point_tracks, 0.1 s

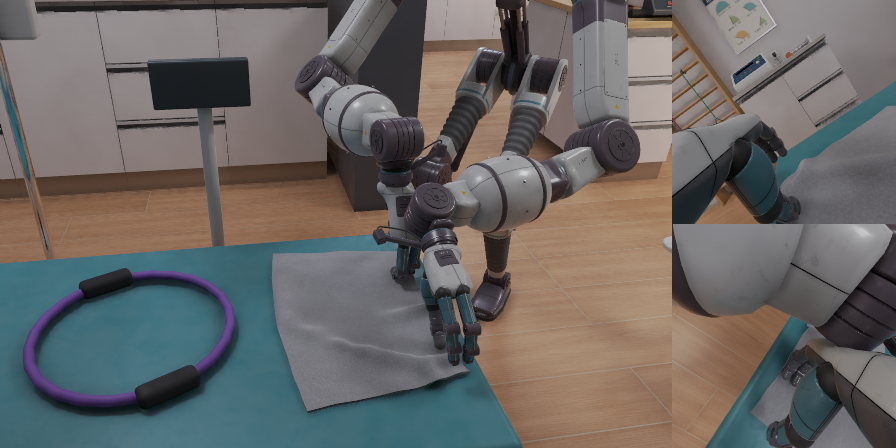R 132 55 1223, -9 55 83, 14 83 -53, 71, tips 21 12 153, 30 104 152, 6 103 153. L 187 202 960, 8 100 3, -16 -2 99, 68, tips 21 -14 153, 30 -103 155, 6 -103 155. Camera 688, 1 -87 -49
0: (408.6, 217.5, 1.123)
1: (393.0, 231.0, 1.247)
2: (401.7, 268.0, 1.198)
3: (0.021, 0.012, 0.153)
4: (0.030, 0.104, 0.152)
5: (0.006, 0.103, 0.153)
10: (442.6, 272.8, 0.956)
11: (438.8, 338.7, 1.003)
12: (457.6, 350.9, 0.916)
13: (0.021, -0.014, 0.153)
14: (0.030, -0.103, 0.155)
15: (0.006, -0.103, 0.155)

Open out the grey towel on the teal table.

0: (408.5, 220.0, 1.124)
1: (392.5, 231.2, 1.251)
2: (401.9, 271.6, 1.198)
4: (0.030, 0.112, 0.154)
5: (0.006, 0.111, 0.154)
10: (442.0, 275.0, 0.958)
11: (437.3, 339.8, 1.012)
12: (458.2, 353.8, 0.914)
13: (0.022, -0.003, 0.153)
14: (0.030, -0.104, 0.155)
